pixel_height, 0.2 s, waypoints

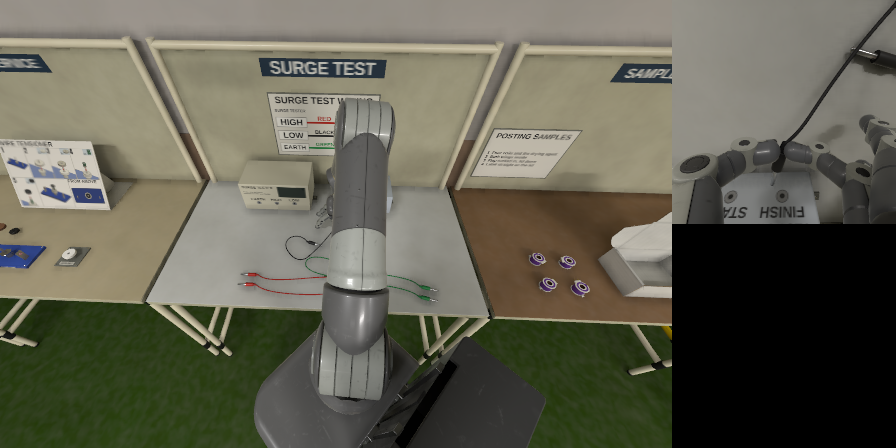R 23 844 722, 2 99 15, -99 0 14, 3, tips 0 -17 158, 30 96 176, 0 10 160, -30 101 174. Base. Head -45 50. Camera 895, 0 77 64, 100 0 0

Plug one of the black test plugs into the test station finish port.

R342218042501488500497t500512493i500500500m500482489r500506495 B500500500 E500500
